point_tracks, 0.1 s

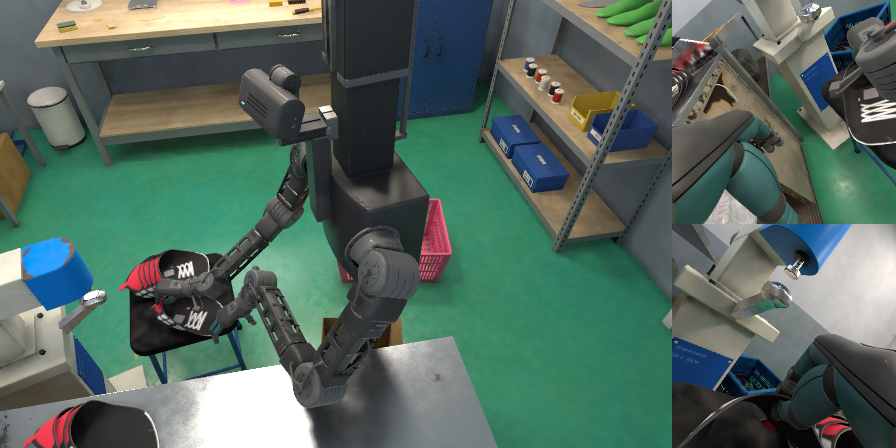R -615 272 1628, -56 54 63, -82 -46 -33, 0, tips 15 38 125, 21 49 125, 3 50 126, -12 47 121. L -312 321 1437, 2 71 70, 94 -25 23, 96, tips 15 12 123, 21 -106 124, 4 -106 125, -13 -107 122. Base. Camera 1937, -2 -71 -70
0: (170.2, 285.1, 1.552)
1: (161.4, 302.0, 1.631)
2: (156.0, 299.7, 1.624)
3: (0.015, 0.038, 0.125)
4: (0.021, 0.049, 0.125)
5: (0.003, 0.050, 0.126)
6: (-0.012, 0.047, 0.121)
10: (226.5, 304.1, 1.353)
11: (252.2, 321.3, 1.451)
12: (214.9, 332.8, 1.424)
13: (0.015, 0.012, 0.123)
14: (0.021, -0.106, 0.124)
15: (0.004, -0.106, 0.125)
16: (-0.013, -0.107, 0.122)
base: (0.000, 0.000, 0.000)

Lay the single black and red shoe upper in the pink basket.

0: (168.4, 275.6, 1.520)
1: (159.5, 293.4, 1.598)
2: (154.0, 291.0, 1.592)
3: (0.022, 0.082, 0.098)
4: (0.018, 0.022, 0.111)
5: (0.006, 0.035, 0.118)
6: (-0.012, 0.047, 0.122)
10: (226.6, 303.9, 1.353)
11: (252.2, 321.2, 1.451)
12: (215.0, 332.7, 1.424)
